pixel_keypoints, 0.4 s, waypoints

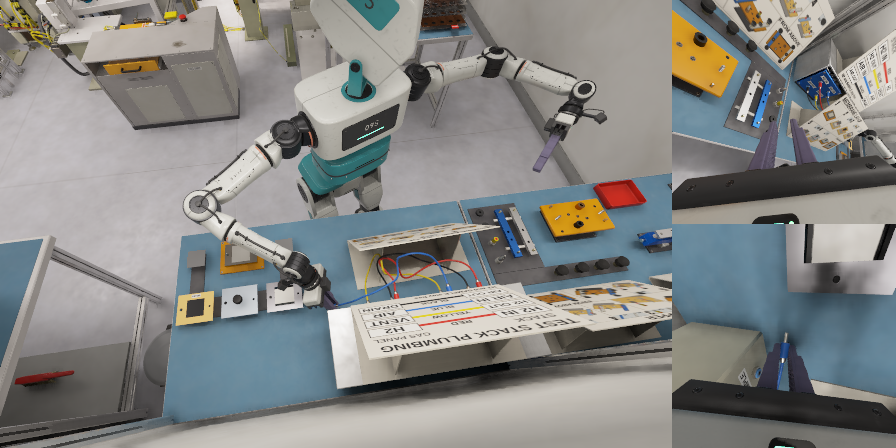R -7 278 1022, 40 63 66, 6 -74 67, 14. L 688 -193 1034, -40 89 22, -53 -2 -85, 24. Base. Camera 1060, -1 -46 -89

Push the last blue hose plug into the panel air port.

R479584466496615474495607466 L719364500 B500500500
